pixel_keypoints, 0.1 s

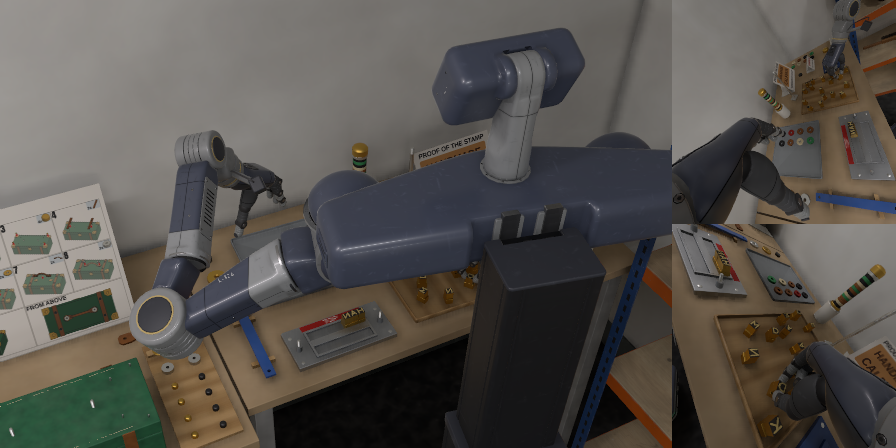R 299 115 1854, -1 75 66, -87 -33 37, 3, tips 15 34 124, 16 60 125, 6 43 72, -9 40 64, -21 39 58. L -145 -17 1594, 0 75 66, -62 52 -59, 96, tips 15 12 123, 21 -106 124, 4 -106 125, -13 -107 122, -28 -104 102. Base. Camera 2147, 0 -75 -66

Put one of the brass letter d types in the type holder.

R639516500636577501629574499t501513496i502488496m500500497r500500497l500500498 L420411500 B500500500
